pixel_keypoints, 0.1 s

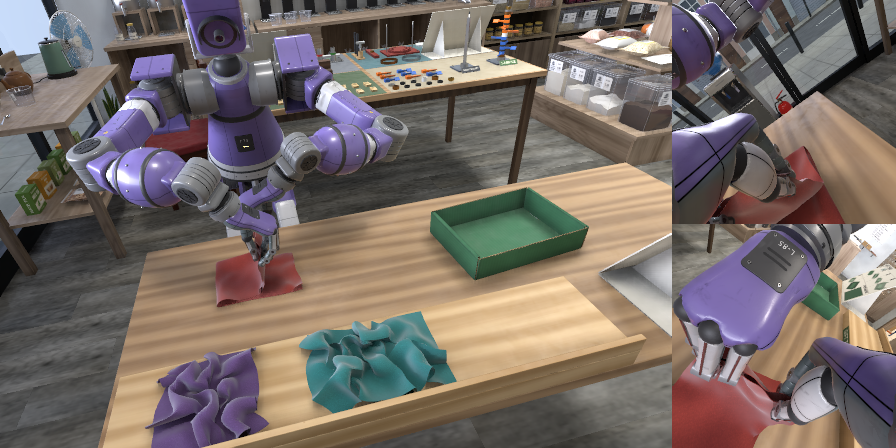R -165 67 895, -3 84 55, 97 -10 20, 0, tips 15 37 126, 21 51 126, 3 52 127, -13 47 122. L -187 12 976, -3 84 55, 98 -9 20, 0, tips 14 -38 125, 20 -51 126, 4 -47 126, -13 -47 122. Base. Camera 658, -7 -82 -57

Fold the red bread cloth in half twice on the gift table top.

R433481516427551512436550513t502524491i498487495m501491496r500500500 L429448514431513511423513510t503478491i499513495m501506498r500500500
